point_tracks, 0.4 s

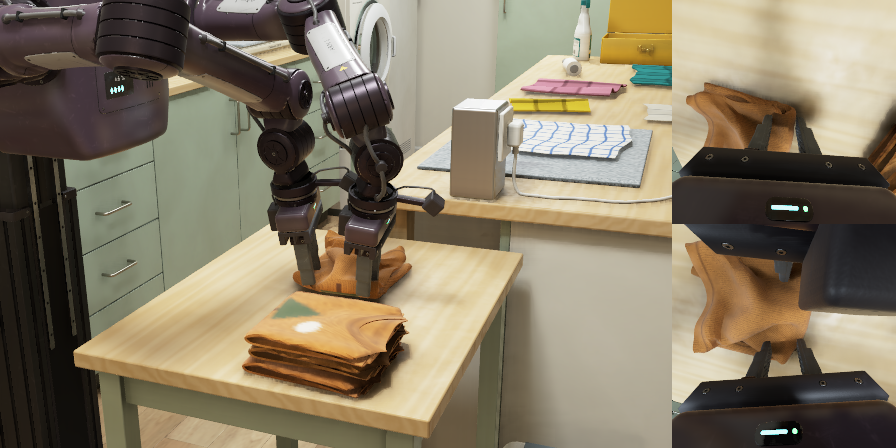R -39 70 1297, 15 89 43, -15 45 -88, 36. L 47 84 1254, -4 87 50, -31 46 -83, 34. Base. Camera 494, -1 -95 -31
0: (296.0, 198.3, 1.246)
1: (312.7, 259.9, 1.322)
2: (306.4, 277.8, 1.273)
10: (371.2, 209.1, 1.194)
11: (361.4, 289.1, 1.232)
12: (371.6, 270.3, 1.276)
base: (0.000, 0.000, 0.000)

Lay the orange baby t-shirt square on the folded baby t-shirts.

0: (296.2, 201.3, 1.248)
1: (312.6, 263.5, 1.322)
2: (307.0, 279.6, 1.277)
10: (371.2, 212.6, 1.198)
11: (361.5, 291.8, 1.236)
12: (371.2, 274.0, 1.278)
